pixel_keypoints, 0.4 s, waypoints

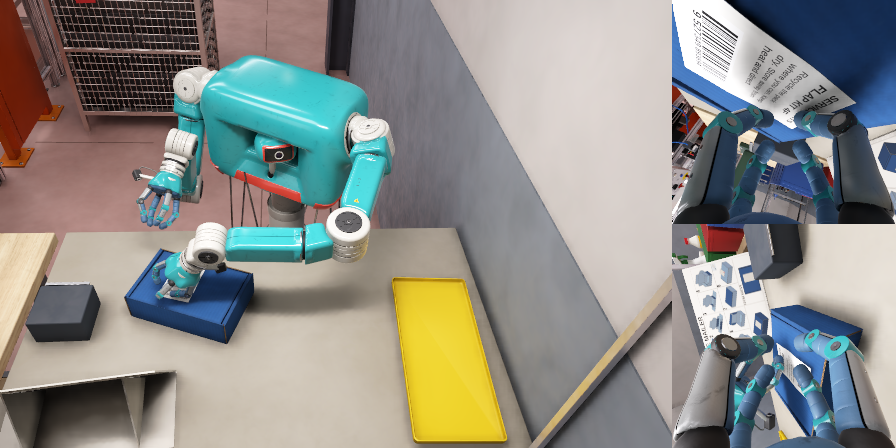R -453 -6 1263, -26 94 -23, 74 34 57, 30, tips 0 -22 123, 22 0 123, 0 22 123, -22 0 123. L -398 147 1189, -63 49 59, 71 67 20, 30, tips 0 21 123, 22 0 123, 0 -22 123, -21 0 123. Base. Camera 1061, 7 -71 -70

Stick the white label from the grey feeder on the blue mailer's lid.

R333429501306488500327501503t500500500i500500500m500500500r500500500 L355560503342606503321582502t500510503i500500501m500500500r500500500 B500500500
